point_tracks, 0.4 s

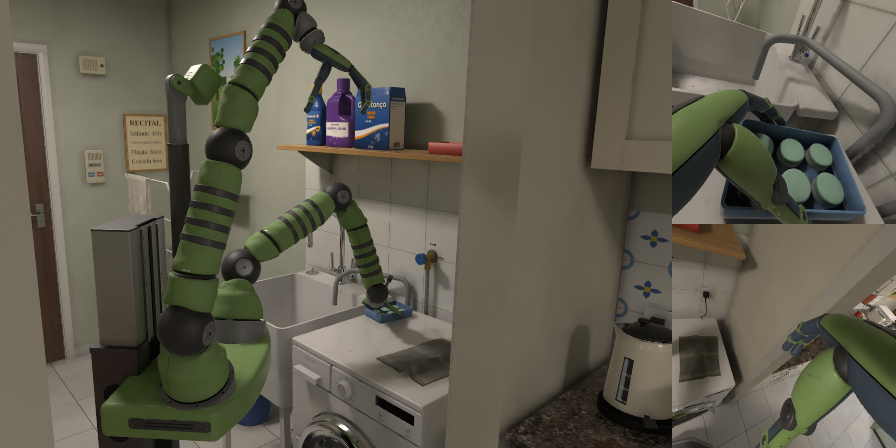R -2 -284 1270, -1 98 19, 100 3 -7, 118, tips 15 -28 141, 23 110 144, 6 110 144. L 201 342 2039, 55 55 63, 70 11 -70, 118, tips 15 27 141, 23 -110 144, 6 -110 144. Camera 750, 1 -98 -19
0: (334.8, 56.9, 1.247)
1: (306.3, 107.4, 1.274)
2: (362.2, 108.0, 1.265)
3: (0.015, -0.028, 0.141)
4: (0.023, 0.110, 0.144)
5: (0.006, 0.110, 0.144)
10: (370.5, 295.4, 1.963)
11: (399.5, 313.5, 1.990)
12: (372.7, 305.4, 2.088)
13: (0.015, 0.027, 0.141)
14: (0.023, -0.110, 0.144)
15: (0.006, -0.110, 0.144)

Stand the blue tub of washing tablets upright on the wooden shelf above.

0: (334.6, 56.9, 1.247)
1: (306.2, 107.4, 1.274)
2: (362.1, 107.9, 1.265)
10: (370.5, 295.4, 1.963)
11: (399.0, 313.3, 1.992)
12: (373.2, 305.5, 2.086)
13: (0.015, 0.022, 0.143)
14: (0.023, -0.104, 0.144)
15: (0.006, -0.104, 0.144)
